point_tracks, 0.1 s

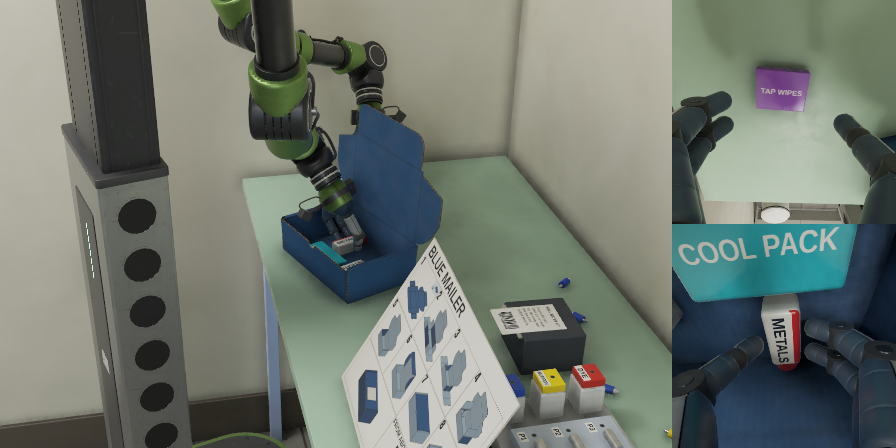R 29 33 2037, 26 75 60, -53 -41 74, 34, tips 0 -26 145, 12 26 147, -12 25 146. L 69 -134 2236, -5 89 45, 20 45 -87, 86, tips 0 52 145, 12 -51 147, -12 -51 147. Base. Camera 1043, 0 -87 -48
0: (333.7, 194.3, 1.965)
1: (355.9, 244.4, 2.017)
2: (341.7, 233.4, 2.058)
3: (0.000, -0.026, 0.145)
4: (0.012, 0.026, 0.147)
5: (-0.012, 0.025, 0.146)
10: (368.7, 114.7, 2.182)
11: (370.5, 173.7, 2.190)
12: (360.0, 155.2, 2.282)
13: (0.000, 0.052, 0.145)
14: (0.012, -0.051, 0.147)
15: (-0.012, -0.051, 0.147)
base: (0.000, 0.000, 0.000)

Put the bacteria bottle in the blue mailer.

0: (334.0, 188.7, 1.957)
1: (356.2, 239.1, 2.010)
2: (341.9, 228.0, 2.050)
3: (0.000, -0.027, 0.145)
4: (0.012, 0.025, 0.146)
10: (368.7, 114.8, 2.182)
11: (370.6, 173.8, 2.189)
12: (360.0, 155.1, 2.283)
13: (0.000, 0.053, 0.145)
14: (0.012, -0.052, 0.147)
15: (-0.012, -0.052, 0.147)
